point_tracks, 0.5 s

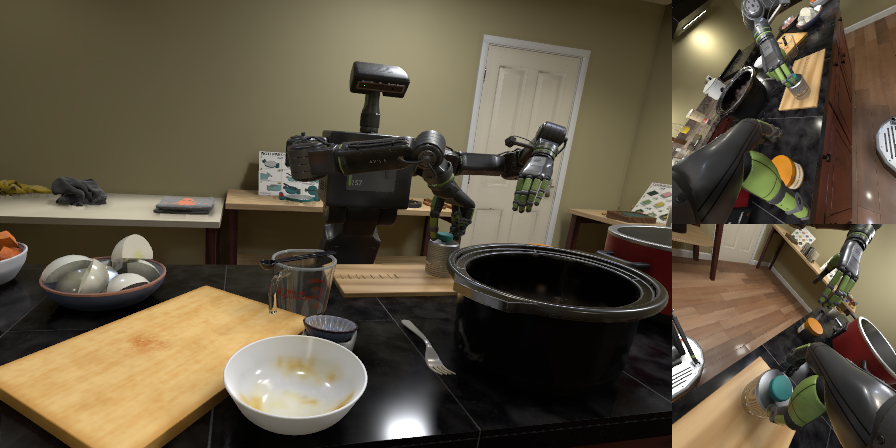R 260 24 971, -9 97 23, 85 -5 53, 50, tips 15 14 124, 24 79 125, 6 79 125, -10 41 66, -21 39 59. L 518 -52 1127, -8 97 22, 61 -13 78, 96, tips 15 12 123, 21 -106 124, 4 -106 125, -13 -107 122, -28 -104 102. Base. Camera 325, 8 -97 -22
0: (451.7, 183.2, 0.943)
1: (433.4, 234.1, 0.952)
2: (454.3, 232.2, 0.990)
3: (0.015, 0.014, 0.124)
4: (0.024, 0.079, 0.125)
5: (0.006, 0.079, 0.125)
6: (-0.010, 0.041, 0.066)
7: (-0.021, 0.039, 0.059)
10: (530.5, 160.4, 1.100)
11: (527.3, 202.3, 1.172)
12: (516.9, 206.1, 1.081)
13: (0.015, 0.012, 0.123)
14: (0.021, -0.106, 0.124)
15: (0.004, -0.106, 0.125)
16: (-0.013, -0.107, 0.122)
17: (-0.028, -0.104, 0.102)
base: (0.000, 0.000, 0.000)

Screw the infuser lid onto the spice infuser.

0: (451.2, 183.1, 0.943)
1: (433.0, 234.0, 0.952)
2: (453.7, 232.1, 0.990)
3: (0.016, 0.014, 0.124)
5: (0.006, 0.080, 0.125)
6: (-0.010, 0.040, 0.065)
7: (-0.022, 0.040, 0.059)
10: (530.1, 160.2, 1.100)
11: (527.0, 202.0, 1.172)
12: (516.5, 205.8, 1.081)
